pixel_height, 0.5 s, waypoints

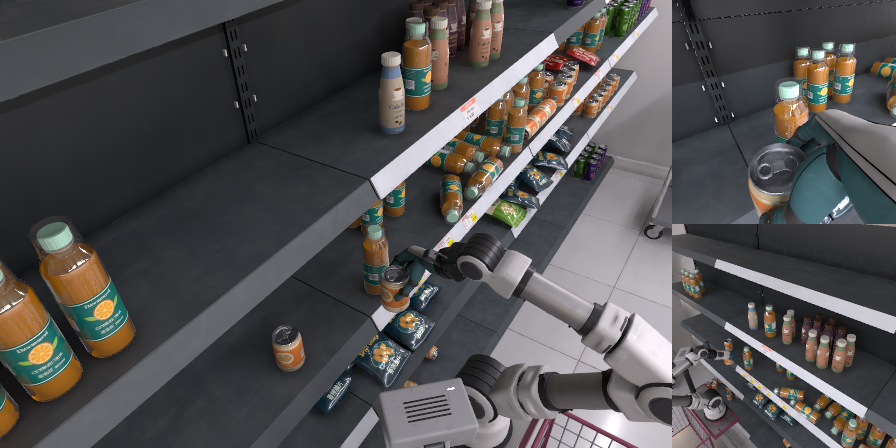R 68 777 790, -61 79 -5, -9 0 100, 58, tips 15 10 125, 21 83 126, 4 83 125, -12 77 122. Camera 916, -5 60 80, 100 9 0

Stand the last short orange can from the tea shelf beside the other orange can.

R342302119500481500485t502536492i499479497m501486497r500495499
